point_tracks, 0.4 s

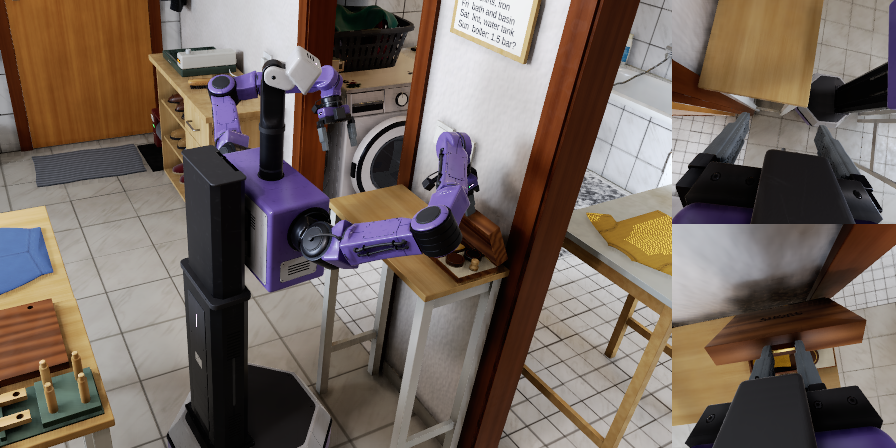R 355 -47 1735, 27 70 66, 48 49 -73, 32. L 12 -256 2041, 18 98 9, -87 20 -45, 94. Base. Camera 1011, 8 -85 -53
0: (457.8, 172.9, 1.657)
1: (458.4, 201.4, 1.754)
2: (470.1, 210.4, 1.717)
10: (332.2, 106.8, 2.030)
11: (323.2, 146.4, 2.015)
12: (353.9, 141.4, 2.066)
base: (0.000, 0.000, 0.000)

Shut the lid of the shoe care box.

0: (433.1, 196.0, 1.653)
1: (439.7, 225.4, 1.740)
2: (444.0, 229.0, 1.726)
10: (332.2, 106.9, 2.029)
11: (323.3, 146.5, 2.015)
12: (353.9, 141.4, 2.066)
